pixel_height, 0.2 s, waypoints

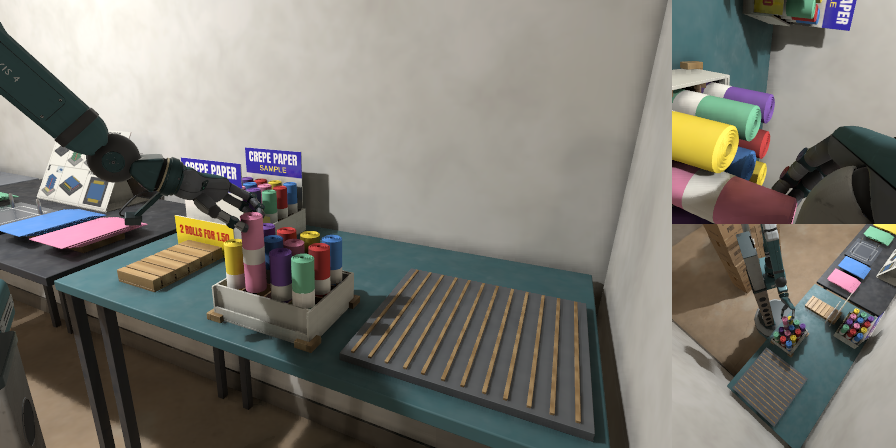R -158 242 728, 79 57 -24, 32 -5 95, 34, tips 14 23 124, 21 71 125, 4 72 125. Base. Camera 432, 0 32 95, 100 0 0

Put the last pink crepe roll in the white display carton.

R248223184500500500485t502518496i500488497m500493498
